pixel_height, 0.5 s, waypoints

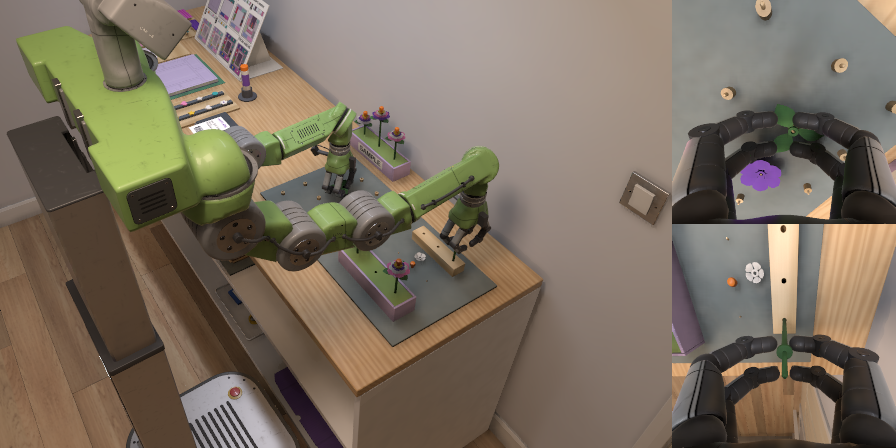R 321 1065 1040, 0 100 0, 83 0 56, 11, tips 19 -14 130, 18 13 130, -18 13 130, -18 -13 130. L 15 1164 1365, 0 100 0, 45 0 89, 14, tips 18 16 130, 18 -14 130, -18 -15 131, -18 14 131. Base. Camera 1180, 0 69 72, 100 0 0

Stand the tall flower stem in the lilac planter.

R461243115500500500490t500504500i500495501m500493501r500507501 L338189015500500500486t500499499i500503499m500504498r500496498 B500500500
